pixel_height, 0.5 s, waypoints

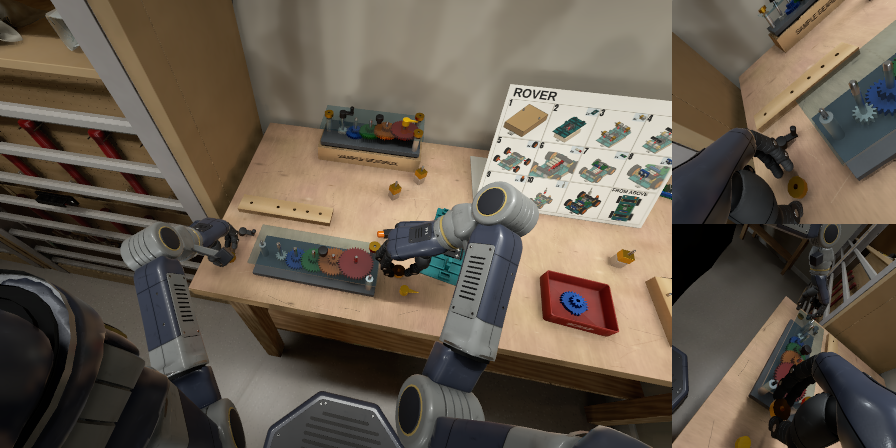R 128 568 283, 0 100 0, -98 0 20, 17, tips 15 32 124, 23 63 125, 6 64 125, -11 43 55, -22 42 51. L -258 652 371, 0 100 0, -21 0 -98, 34, tips 15 -23 125, 24 -71 125, 6 -72 126, -10 -40 66, -21 -39 60. Base. Head 12 55. Camera 685, 0 82 57, 100 0 0

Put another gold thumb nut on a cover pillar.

R377268114499468500485t501518494i499491497m500489495r501499500l500500500 L225252033500500500501t500500500i500500500m500500500l500500500 B500500500 E500500
